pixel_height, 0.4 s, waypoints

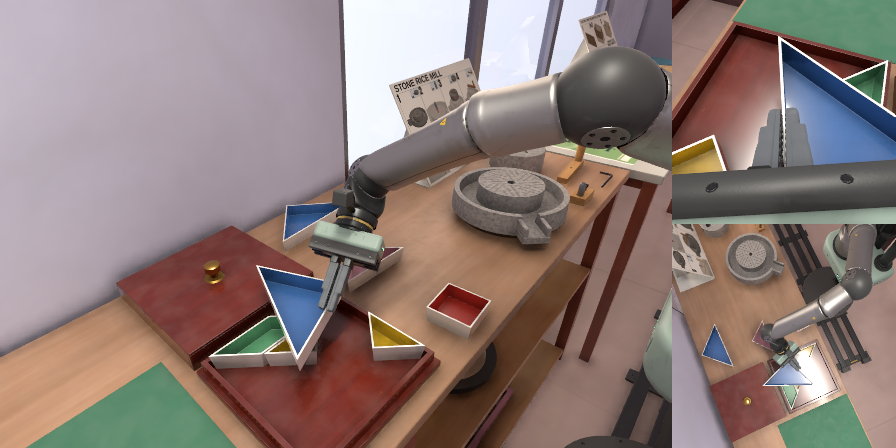R -33 451 499, -35 61 -71, -92 -9 37, 3. Base. Camera 554, -2 52 85, 100 5 0

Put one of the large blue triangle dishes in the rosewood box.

R314349101499460501497 B500500500
